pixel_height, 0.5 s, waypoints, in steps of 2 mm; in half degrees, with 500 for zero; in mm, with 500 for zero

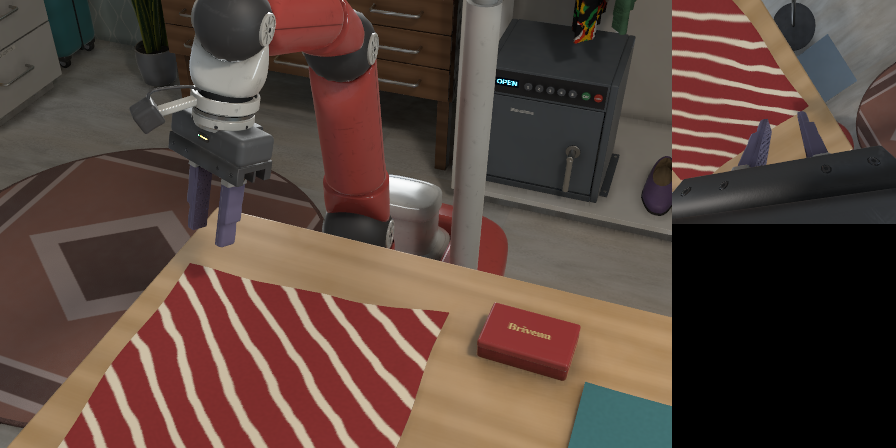R -152 568 733, -19 96 -21, -72 1 69, 36. Camera 1520, -2 61 79, 100 3 0

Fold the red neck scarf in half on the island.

R194261451506537494500
